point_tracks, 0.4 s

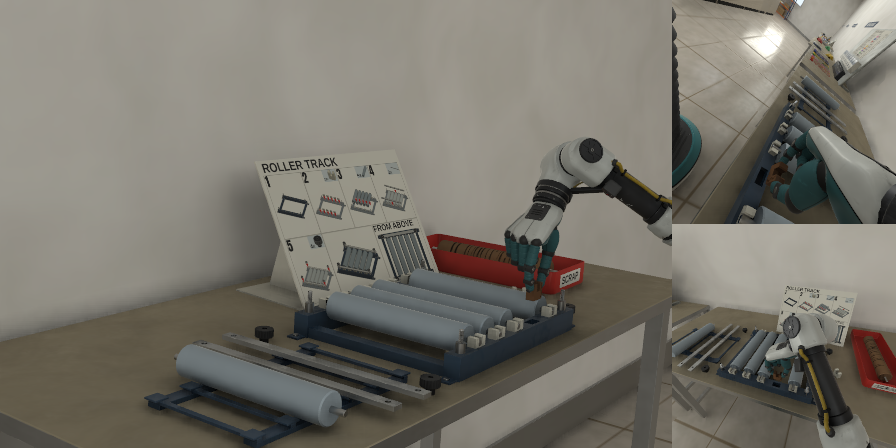R 345 101 1763, -5 98 19, -63 12 -77, 13, tips 15 27 124, 16 66 125, 6 45 63, -10 43 56, -22 41 51. Base. Camera 532, 5 -98 -19
0: (539.9, 213.4, 1.740)
1: (538.4, 279.8, 1.776)
2: (529.3, 282.9, 1.750)
3: (0.015, 0.027, 0.124)
4: (0.016, 0.066, 0.125)
5: (0.006, 0.045, 0.063)
6: (-0.010, 0.043, 0.056)
7: (-0.022, 0.041, 0.051)
base: (0.000, 0.000, 0.000)

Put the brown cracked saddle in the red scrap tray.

0: (529.9, 197.8, 1.810)
1: (528.2, 262.8, 1.838)
2: (520.3, 263.8, 1.827)
3: (0.020, 0.060, 0.110)
4: (0.021, 0.032, 0.110)
7: (-0.021, 0.041, 0.051)
